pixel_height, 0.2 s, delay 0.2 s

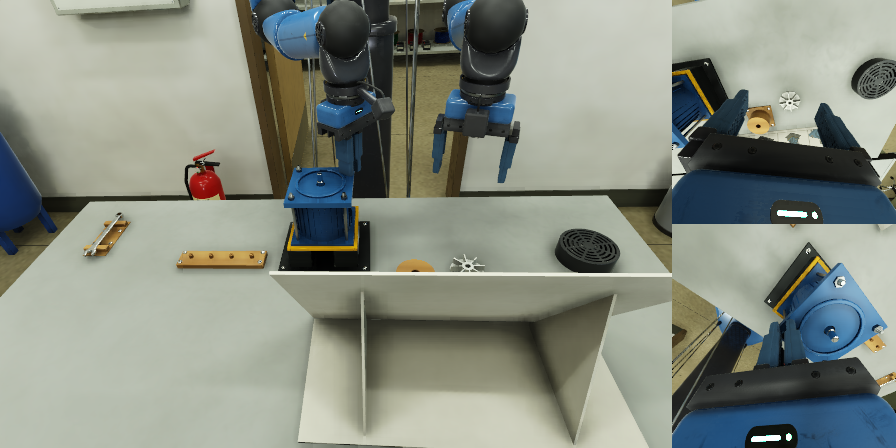R 2 362 613, 0 100 0, -68 0 -73, 9. L 202 356 573, 0 100 0, 92 0 -38, 94. Camera 525, -4 63 78, 100 6 0

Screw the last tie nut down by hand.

R348165163500524500499 L468167169
